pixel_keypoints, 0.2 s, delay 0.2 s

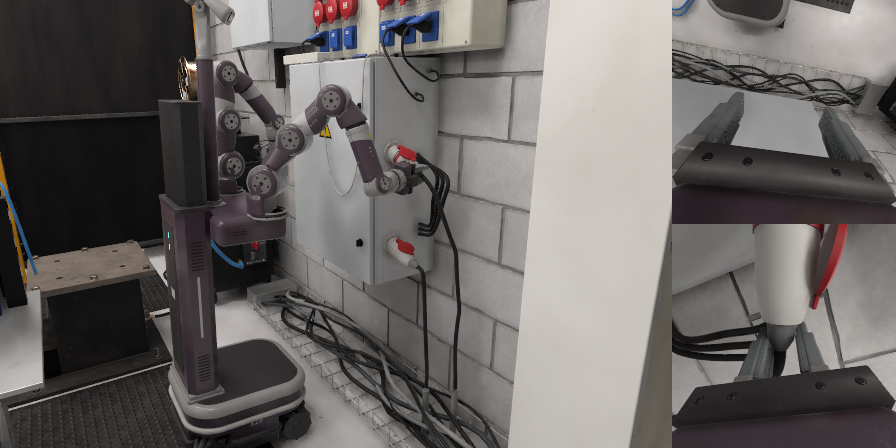R 280 -165 1583, 72 -23 65, 6 -92 -39, 30. L -232 -183 1968, 4 96 29, -51 -23 83, 94. Camera 1271, -2 -96 -28

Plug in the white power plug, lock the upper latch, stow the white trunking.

R560429500584421495585412501 L440386499435428499447434499
